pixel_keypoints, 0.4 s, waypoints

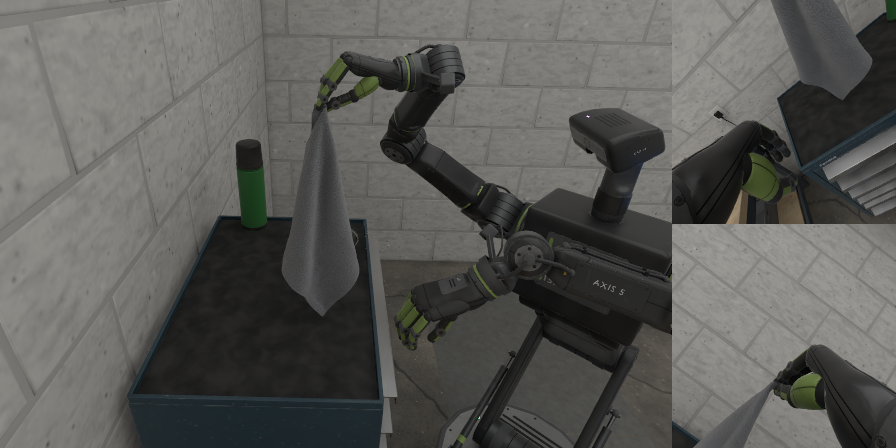R -19 -205 768, -74 64 22, -66 -60 -46, 0, tips 17 46 124, 23 56 127, 6 43 123, -12 46 122, -28 49 109. L 144 187 754, -19 85 49, 98 16 9, 26, tips 15 -26 124, 21 -67 125, 4 -68 125, -13 -68 122, -27 -69 110. Camera 673, 2 -87 -49

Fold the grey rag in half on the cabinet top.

R540248500493331502483314499t503534481i496475489m498494497r500500500l500500500 L604579500t500500500i500499500m500500500l500500500
